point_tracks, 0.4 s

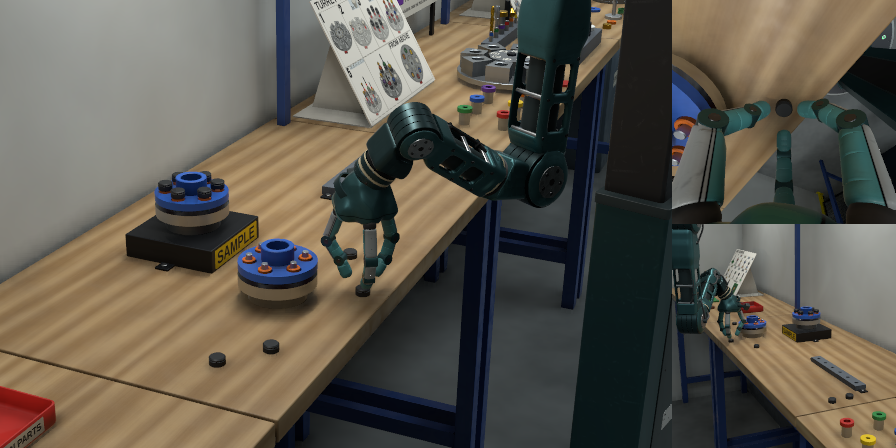R 41 72 1689, -1 92 39, 93 15 -32, 36, tips 0 -26 152, 23 13 152, -22 13 153. Base. Camera 760, 1 -92 -39
0: (363.9, 196.6, 1.642)
1: (345.1, 267.5, 1.698)
2: (379.8, 273.5, 1.680)
3: (0.000, -0.026, 0.152)
4: (0.023, 0.013, 0.152)
5: (-0.022, 0.013, 0.153)
base: (0.000, 0.000, 0.000)

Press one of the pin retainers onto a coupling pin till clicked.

0: (363.6, 206.6, 1.648)
1: (344.7, 277.0, 1.704)
2: (379.4, 283.0, 1.686)
3: (0.000, -0.026, 0.153)
4: (0.023, 0.013, 0.153)
